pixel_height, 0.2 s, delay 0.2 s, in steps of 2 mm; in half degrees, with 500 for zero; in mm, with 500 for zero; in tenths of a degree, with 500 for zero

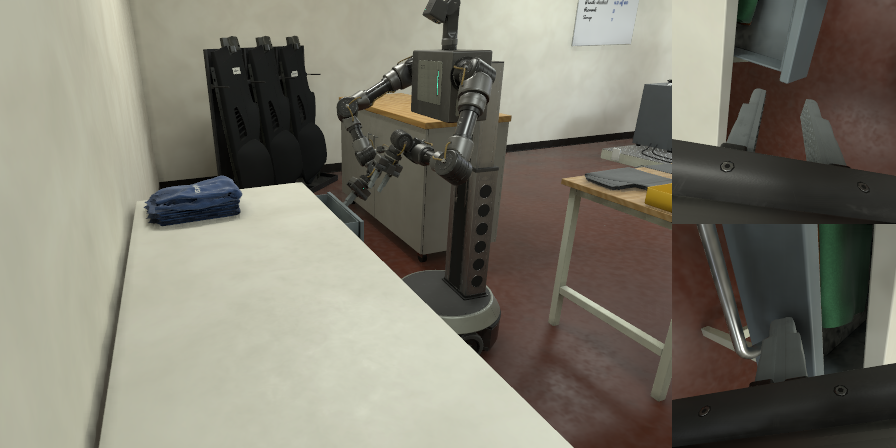R 26 696 2014, -66 67 -35, -60 -74 -30, 0. L 144 547 1792, -48 88 -4, 84 47 28, 34. Base. Camera 1446, -1 36 93, 100 2 0

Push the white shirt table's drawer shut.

R336205374496502507501 L374186449 B500500500
